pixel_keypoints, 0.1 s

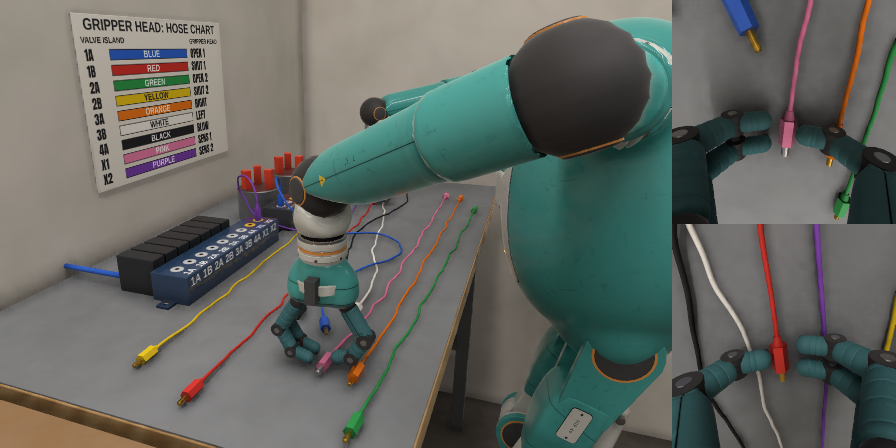R 95 -57 1372, 0 95 32, -95 -10 30, 20, tips 0 -19 129, 12 18 131, -12 18 131. L -15 177 676, 0 94 34, 94 12 -33, 20, tips 0 18 129, 12 -18 131, -12 -18 131. Base. Camera 391, -1 -95 -32

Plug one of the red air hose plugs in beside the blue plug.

R537400499542469501530466498t500500501i500499499m500501500 L490581500505711499474700502t500500500i500500500m500499500 B500500500
